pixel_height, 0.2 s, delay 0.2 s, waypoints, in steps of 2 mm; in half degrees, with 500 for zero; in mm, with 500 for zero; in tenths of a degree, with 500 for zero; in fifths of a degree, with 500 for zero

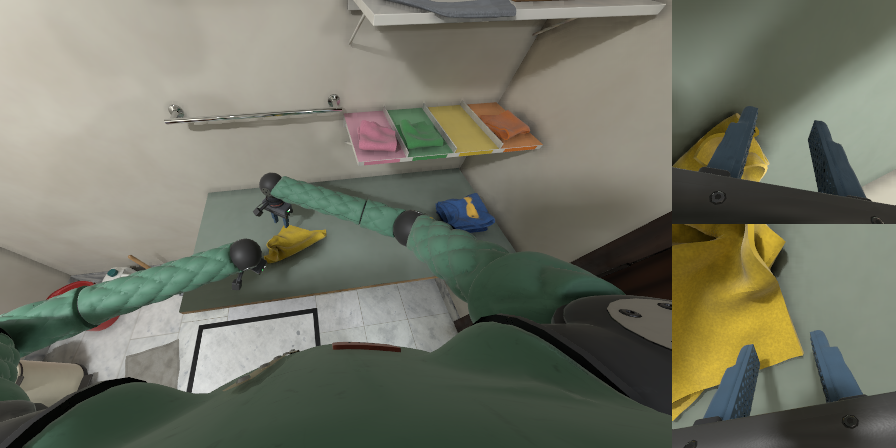R -231 782 559, -3 100 -7, -88 1 47, 44. L -307 750 354, -27 91 31, -85 -38 37, 44. Base. Head -9 54. Camera 1602, 0 82 58, 100 0 0

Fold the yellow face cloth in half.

R283221405502500497500 L268265416505520521500 B500500500 E500499
